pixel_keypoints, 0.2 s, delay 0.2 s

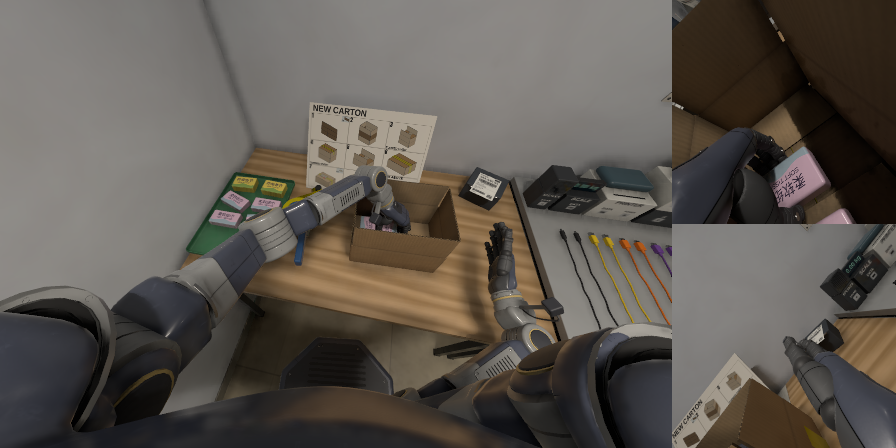R 348 44 576, -64 -64 43, 77 -53 36, 29, tips 55 104 75, 26 143 96, 5 153 102, -18 145 97, -40 123 85. L 179 30 752, -10 56 82, -98 -19 0, 47, tips 15 -16 124, 21 -78 125, 4 -78 125, -12 -77 121, -28 -76 109. Base. Head 3 56. Camera 1436, 0 -56 -83

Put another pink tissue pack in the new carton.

R679575500629531502637517497t500500500i500500501m500500500r500500500l500500500 L564479500541509500563514500t500507500i500493500m500493500r500493500l500492500 B500500500
